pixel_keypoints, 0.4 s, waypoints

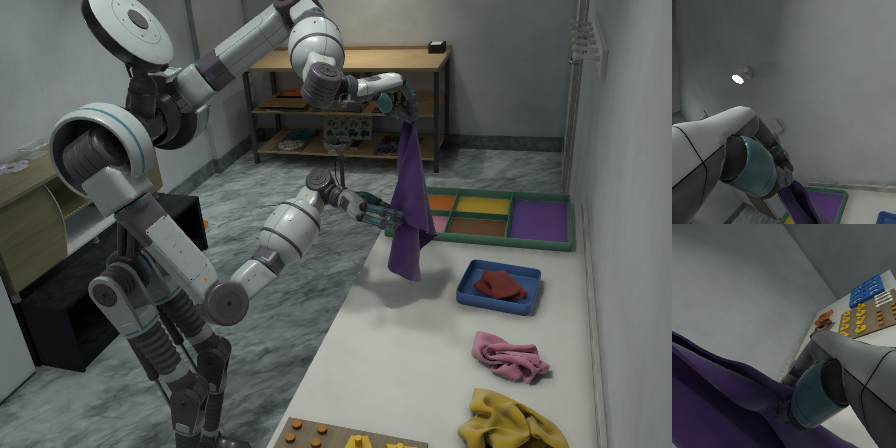R 165 -25 1653, 97 23 -3, -13 43 -89, 4, tips 21 42 154, 28 66 155, 5 66 155. L 185 -275 1560, 58 58 56, -70 71 -1, 0, tips 24 -57 151, 30 -67 153, 6 -65 155. Base. Camera 1024, -7 -89 -45

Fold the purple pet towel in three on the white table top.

R522466513564479510563482515t504538485i501476490m501488494 L546288500t501476488i500513494m501512494
